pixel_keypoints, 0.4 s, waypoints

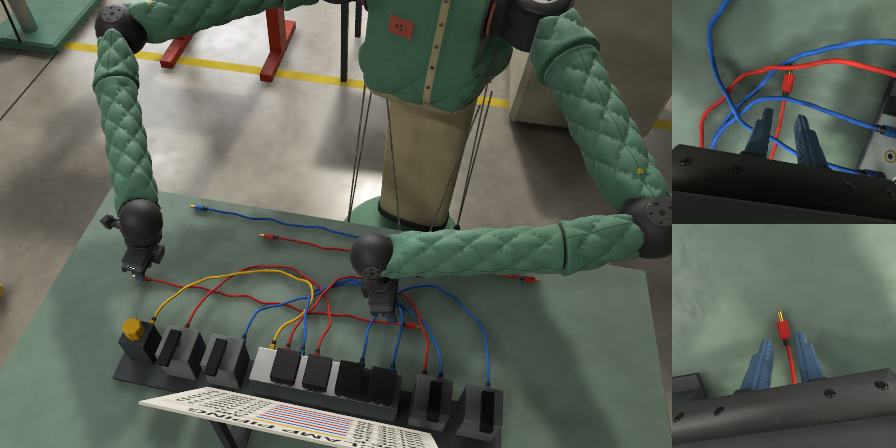R -449 107 1281, -25 55 80, 20 -78 60, 27. L 124 190 1200, 26 62 74, -17 78 -60, 27. Base. Camera 1991, 0 -61 -79

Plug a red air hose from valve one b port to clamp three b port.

R308539523305589521313565521 L549600529557657527560629527 B500500500
